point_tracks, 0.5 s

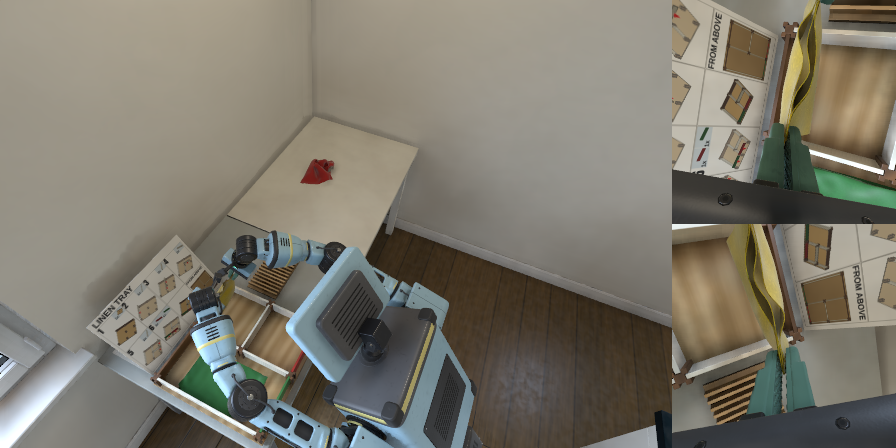R -384 192 1352, -43 53 73, -81 -58 -6, 6. L -444 281 1276, -25 26 93, 81 58 5, 3. Base. Camera 2191, 4 -64 -77
0: (239.4, 259.8, 1.264)
1: (234.7, 276.6, 1.353)
2: (228.9, 272.5, 1.351)
10: (205.5, 301.2, 1.164)
11: (211.2, 305.0, 1.277)
12: (205.7, 301.3, 1.276)
base: (0.000, 0.000, 0.000)

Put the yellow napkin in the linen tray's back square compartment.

0: (233.4, 263.6, 1.289)
1: (228.5, 279.3, 1.377)
2: (222.8, 275.3, 1.375)
10: (199.0, 304.0, 1.192)
11: (203.8, 306.7, 1.305)
12: (199.2, 303.4, 1.303)
